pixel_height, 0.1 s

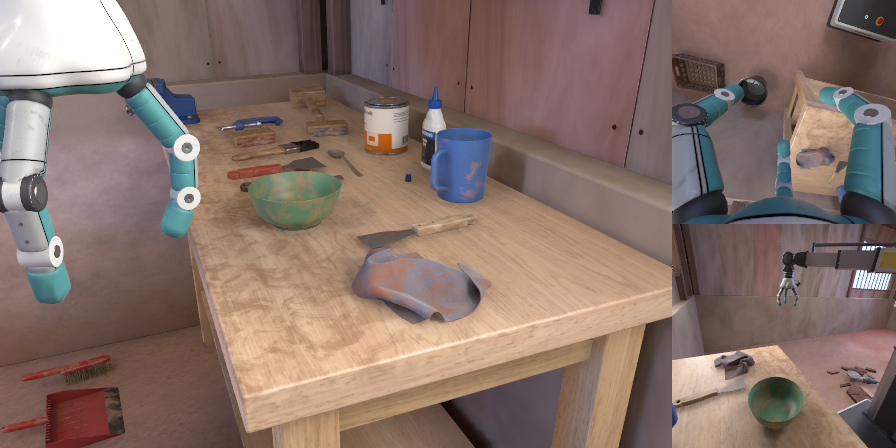R -158 139 319, -2 100 -3, -5 3 100, 92, tips 0 -58 147, 45 26 147, -45 26 147. Camera 378, -1 39 92, 100 3 0

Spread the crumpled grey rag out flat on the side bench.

R166209239500509500481t500508500i490494500m510494500
